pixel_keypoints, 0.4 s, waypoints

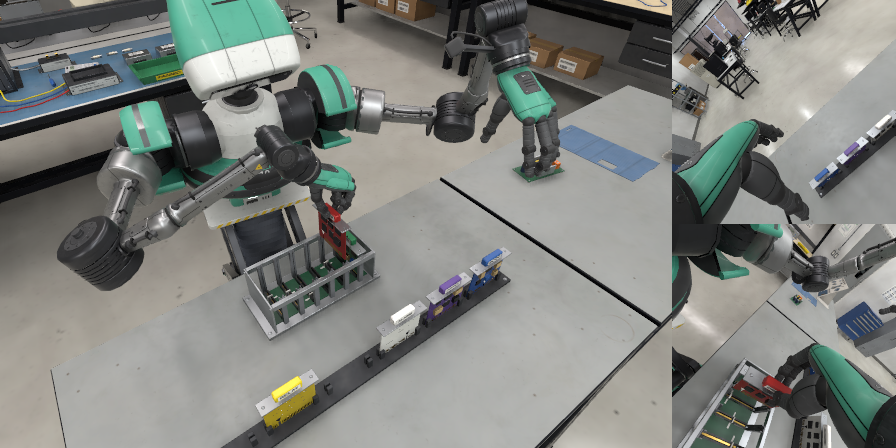R -8 -29 855, 4 74 67, 83 -39 39, 9, tips 14 34 124, 24 58 125, 7 59 125, -10 43 56, -22 41 51. L 302 -125 728, 2 73 68, -43 -60 67, 96, tips 15 12 123, 21 -106 124, 4 -106 125, -13 -107 122, -28 -104 102. Camera 773, -2 -74 -68

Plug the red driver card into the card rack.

R491407505491484506500478502t502513496i499493497m499494497r500500500l500500500 L690295500
